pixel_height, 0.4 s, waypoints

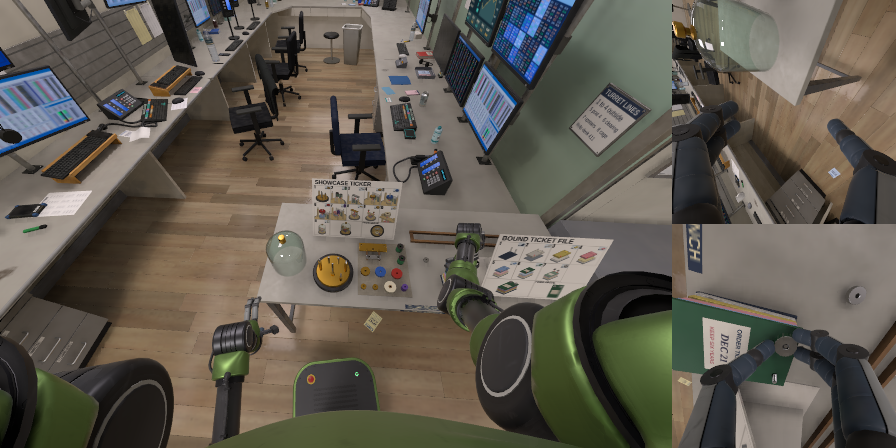R 506 909 399, -1 100 5, -31 -5 95, 19, tips 0 -18 146, 12 18 146, -12 18 147. L -269 813 197, -13 71 69, 13 70 -70, 98, tips 0 58 145, 12 -57 146, -12 -57 147. Base. Camera 989, 0 81 59, 100 0 0

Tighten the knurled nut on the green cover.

R451272079500593501481t500526487i500480492m500479491 L257315176500500500501t500500500i500499500m500500500 B500499500
